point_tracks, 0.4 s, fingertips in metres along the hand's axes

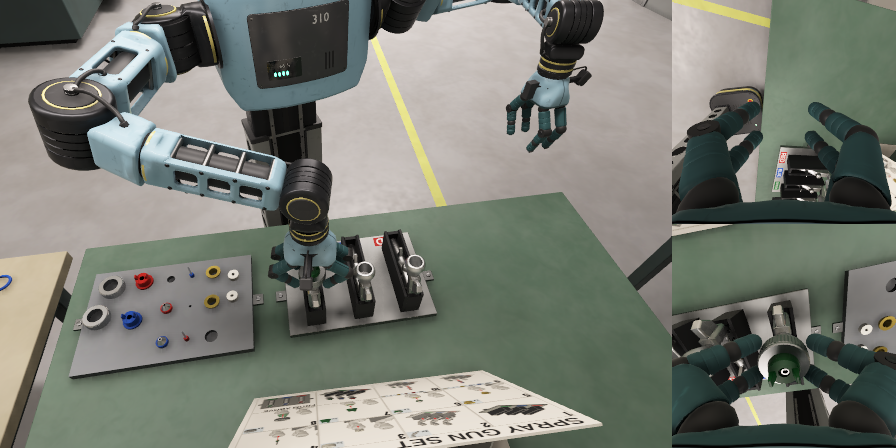R -42 98 694, -1 64 77, -100 -2 0, 39, tips 19 -27 111, 19 28 112, -19 28 112, -19 -28 112. L 404 -185 813, 1 71 71, 31 67 -68, 49, tips 19 33 131, 19 -33 131, -19 -33 131, -19 33 131. Base. Camera 715, 1 -64 -77
0: (308.8, 236.2, 0.602)
1: (327.8, 277.9, 0.694)
2: (295.1, 277.3, 0.694)
3 thumb: (0.019, -0.027, 0.111)
4 index: (0.019, 0.028, 0.112)
5 middle: (-0.019, 0.028, 0.112)
6 ring: (-0.019, -0.028, 0.112)
10: (549.4, 79.0, 0.728)
11: (538.8, 143.3, 0.789)
12: (517.5, 126.2, 0.836)
13 thumb: (0.019, 0.033, 0.131)
14 index: (0.019, -0.033, 0.131)
15 middle: (-0.019, -0.033, 0.131)
16 ring: (-0.019, 0.033, 0.131)
base: (0.000, 0.000, 0.000)

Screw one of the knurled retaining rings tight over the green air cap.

0: (308.3, 236.0, 0.601)
1: (321.3, 266.4, 0.709)
2: (300.9, 289.2, 0.678)
10: (549.4, 79.0, 0.728)
11: (538.8, 143.3, 0.789)
12: (517.4, 126.2, 0.836)
14 index: (0.019, -0.034, 0.131)
